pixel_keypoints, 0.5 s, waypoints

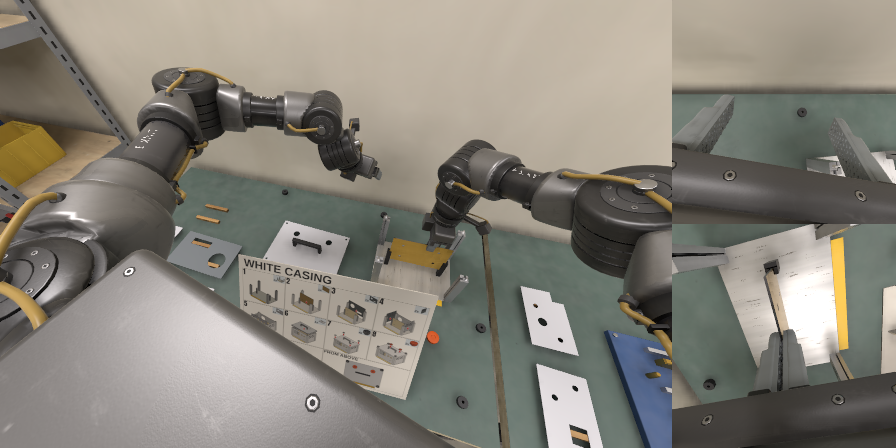R 264 61 705, 0 63 78, -26 75 -61, 1. L 76 -157 740, 33 0 94, 87 38 -31, 95. Base. Camera 734, 0 -63 -78

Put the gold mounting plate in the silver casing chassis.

R604502536590532539590549524 L513404500 B500500500
